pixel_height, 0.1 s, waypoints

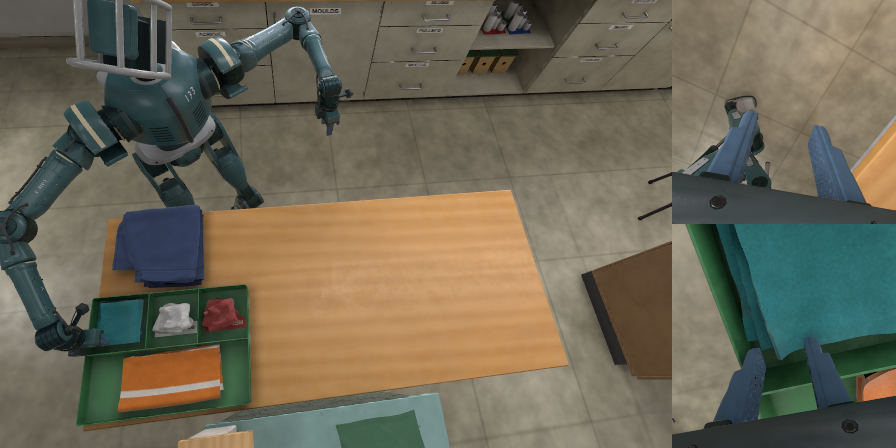R -647 1270 102, 4 100 0, 99 -4 12, 34. L 58 1147 873, 0 100 -1, 35 -1 -94, 44. Base. Camera 1323, 7 92 38, 100 -8 0

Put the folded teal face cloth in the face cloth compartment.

R097342051501500499500 L326126175 B500500500
